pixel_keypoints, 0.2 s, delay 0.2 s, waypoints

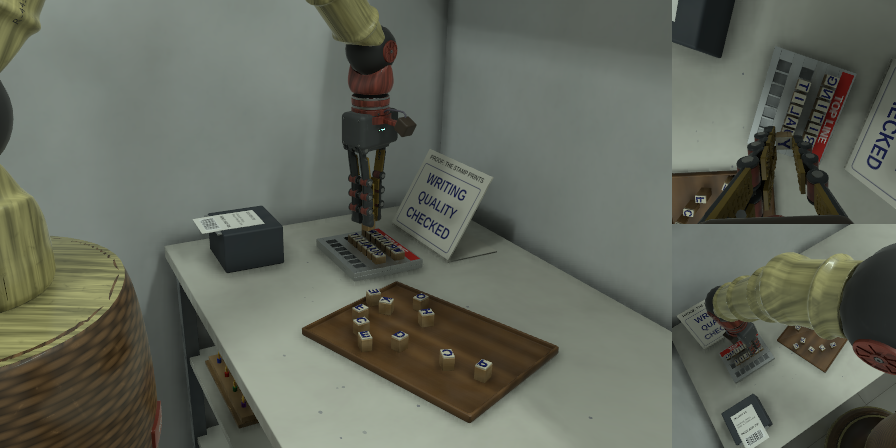R 58 -22 1207, 1 93 36, 71 -26 65, 19. Base. Camera 531, 0 -93 -37

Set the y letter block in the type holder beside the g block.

R519373556512470561526466550 B501501500
